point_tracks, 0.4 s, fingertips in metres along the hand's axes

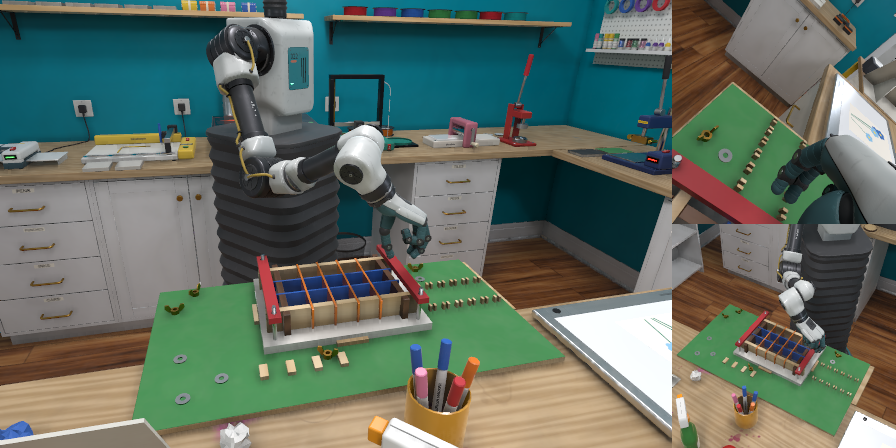R 136 56 893, 0 93 37, 97 -9 23, 32, tips 15 23 124, 23 69 125, 6 70 126, -10 40 65, -22 39 59. Base. Camera 522, 2 -92 -39
0: (404.3, 194.6, 0.849)
1: (389.0, 251.5, 0.887)
2: (412.5, 248.9, 0.898)
3 thumb: (0.015, 0.023, 0.124)
4 index: (0.023, 0.069, 0.125)
5 middle: (0.006, 0.070, 0.126)
6 ring: (-0.010, 0.040, 0.065)
7 little: (-0.022, 0.039, 0.059)
base: (0.000, 0.000, 0.000)

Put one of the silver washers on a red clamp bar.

0: (404.6, 192.0, 0.846)
1: (389.2, 249.0, 0.885)
2: (412.4, 246.5, 0.896)
3 thumb: (0.015, 0.023, 0.125)
4 index: (0.023, 0.071, 0.126)
5 middle: (0.006, 0.069, 0.125)
6 ring: (-0.010, 0.040, 0.066)
7 little: (-0.021, 0.039, 0.059)
base: (0.000, 0.000, 0.001)
